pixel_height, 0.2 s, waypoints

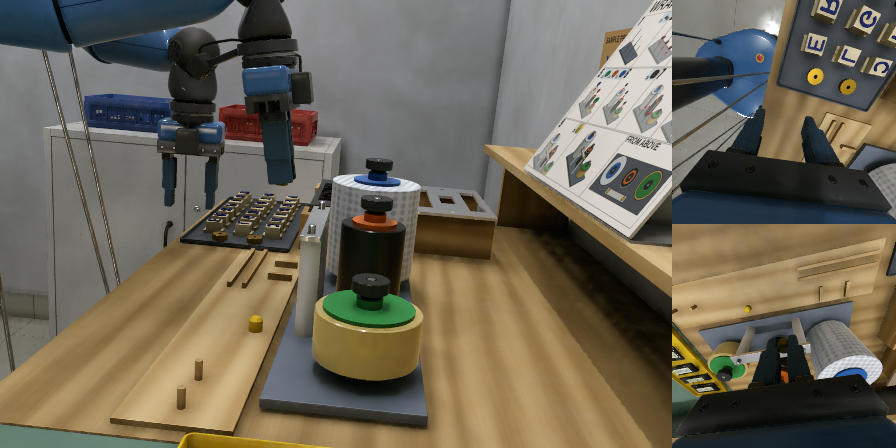R -55 127 757, 17 99 -1, 7 0 100, 15. L -213 219 982, -1 100 1, 100 1 3, 52. Base. Camera 303, 2 24 97, 100 -8 0

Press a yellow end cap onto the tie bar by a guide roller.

R295165182500500500485 L189198083500500500500 B500500500
